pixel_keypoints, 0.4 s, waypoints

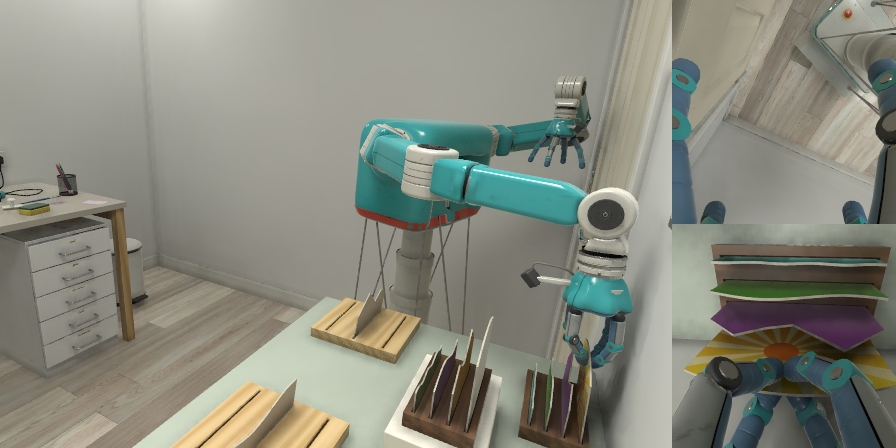R 370 195 608, -3 99 16, 95 -2 31, 5, tips 0 -9 122, 9 0 123, 0 9 122, -9 0 123. L 668 -189 1263, -6 96 27, -70 16 -70, 126, tips 0 73 123, 73 0 123, 0 -73 123, -73 0 123. Base. Camera 451, 5 -96 -28

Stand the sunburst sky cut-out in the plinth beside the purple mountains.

R763558493742681489763676497t500493500i508500500m500508501r492500500 L725346500 B500500500
